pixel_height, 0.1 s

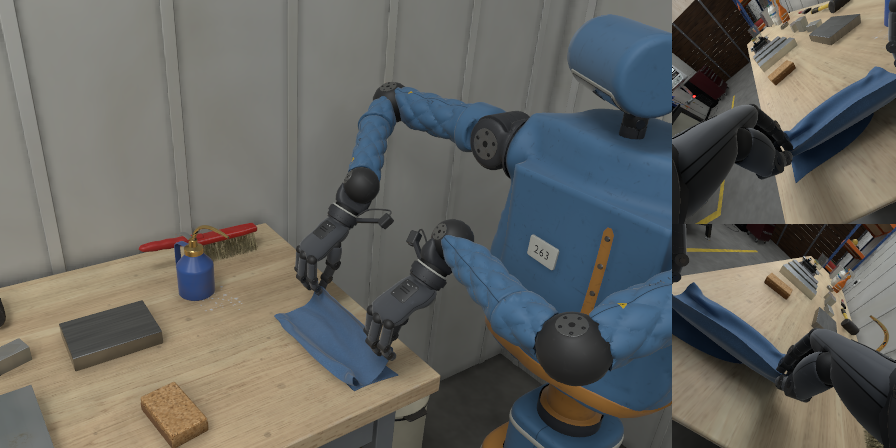R -8 677 1049, 0 100 0, -82 0 -57, 0, tips 17 43 122, 24 56 124, 6 54 123, -13 51 121. L 110 676 867, -4 100 4, 83 1 55, 0, tips 17 -44 121, 24 -57 124, 6 -56 123, -13 -53 121. Camera 742, 2 45 89, 100 -3 0

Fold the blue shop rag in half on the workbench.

R309279086t502514494i499491496m500498499r500500500 L374337086501500501500t502489496i499509497m500503500r500500500
